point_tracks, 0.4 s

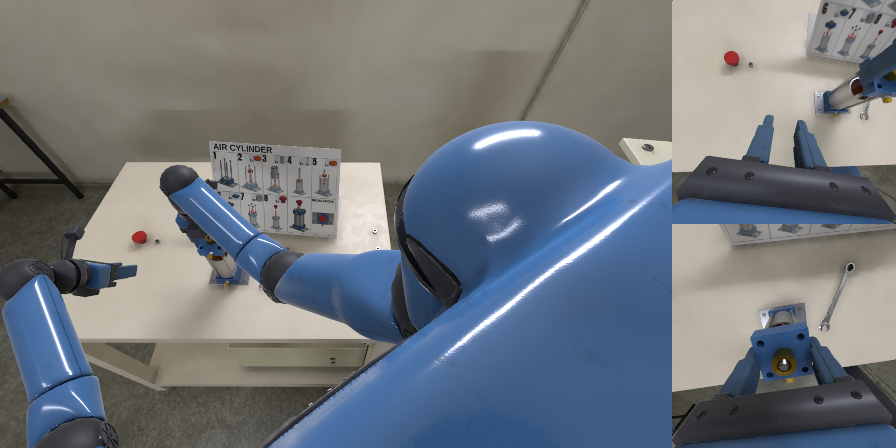R -333 48 839, 0 61 79, 100 0 0, 66. L -521 113 761, 9 6 99, 99 12 -10, 30. Base. Head -48 52. Camera 877, 0 -62 -79
0: (196.2, 212.5, 0.744)
1: (196.2, 240.9, 0.839)
2: (227.9, 240.8, 0.839)
10: (78.2, 273.8, 0.642)
11: (132.4, 270.2, 0.759)
12: (113.5, 267.4, 0.764)
base: (0.000, 0.000, 0.000)
head: (-0.839, 0.908)

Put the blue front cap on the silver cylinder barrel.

0: (197.7, 214.8, 0.752)
1: (199.4, 242.7, 0.847)
2: (227.1, 242.6, 0.847)
10: (78.3, 273.8, 0.642)
11: (132.4, 270.2, 0.759)
12: (113.6, 267.4, 0.764)
head: (-0.837, 0.908)
